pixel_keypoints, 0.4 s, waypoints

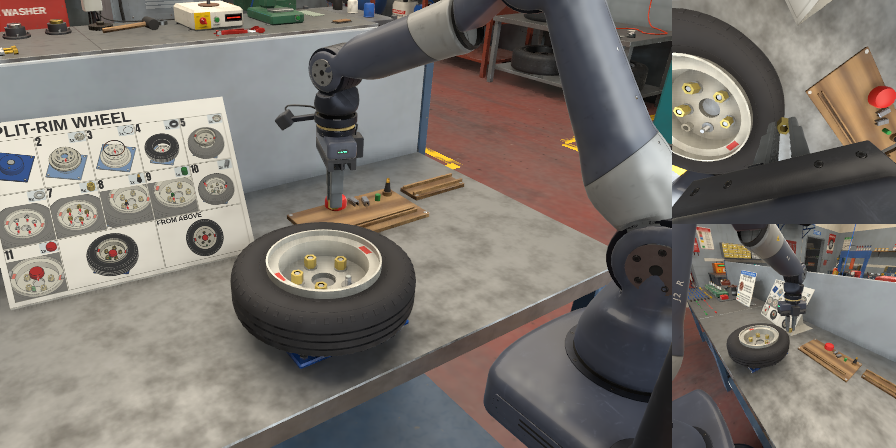R -3 -47 988, -2 88 48, -20 -47 86, 16. Base. Camera 573, 2 -88 -48

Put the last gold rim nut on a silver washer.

R503377454506481467497476446
